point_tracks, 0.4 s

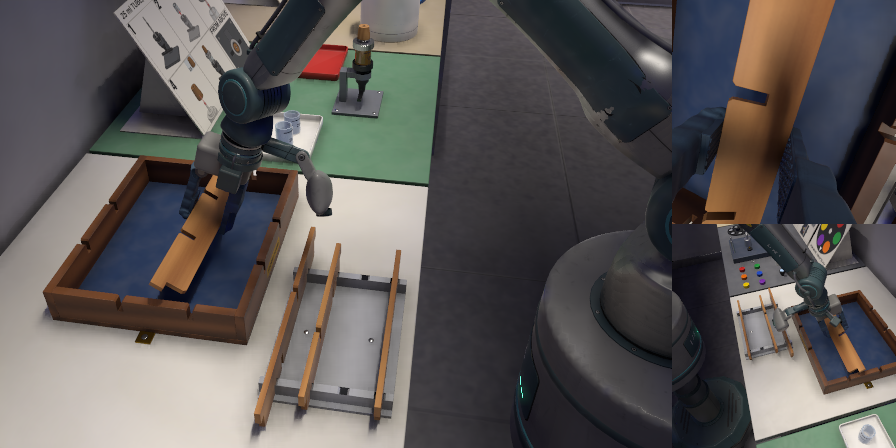R -184 -3 1078, -29 72 63, 94 33 5, 48. Camera 1597, 1 -78 -63
0: (235.7, 163.4, 1.002)
1: (201.3, 214.0, 1.077)
2: (241.4, 228.2, 1.080)

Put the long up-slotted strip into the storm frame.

0: (237.9, 164.4, 1.003)
1: (202.6, 214.1, 1.076)
2: (237.0, 227.0, 1.082)
